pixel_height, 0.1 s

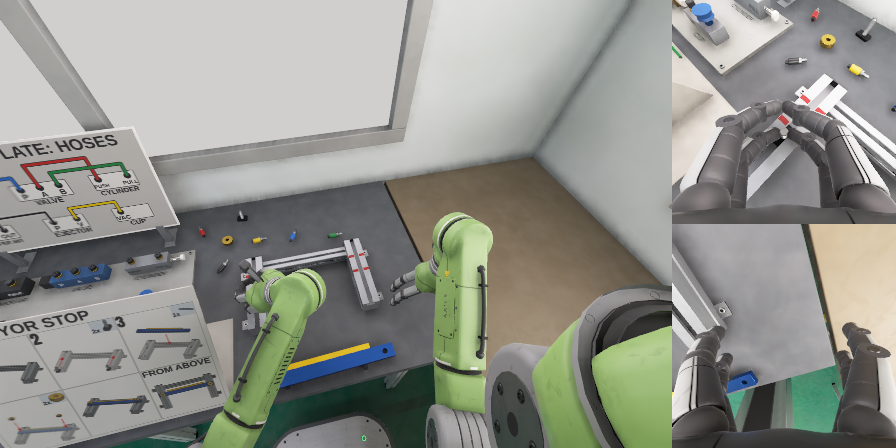R 213 664 302, -2 100 2, 99 2 -12, 126, tips 18 -74 147, 18 74 147, -18 74 147, -18 -74 147. L -213 670 329, -59 71 38, 55 0 84, 0, tips 18 4 146, 18 -9 146, -18 -11 146, -18 11 146. Base. Camera 741, 0 78 63, 100 0 0

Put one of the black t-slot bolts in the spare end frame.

R424298078 L249278073501501500500t500498499i500503498m500505498r500495498 B500500500
